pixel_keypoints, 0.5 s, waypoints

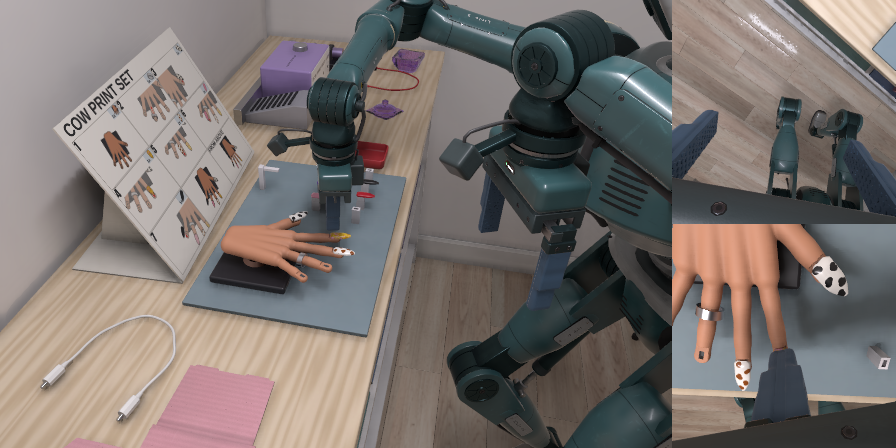R -5 -4 975, -1 80 60, -6 -60 80, 0. L 177 32 609, -1 80 60, -19 -59 78, 110. Base. Camera 666, 1 -80 -60

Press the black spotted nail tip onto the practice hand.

R474379519477480518474471517 L700391500
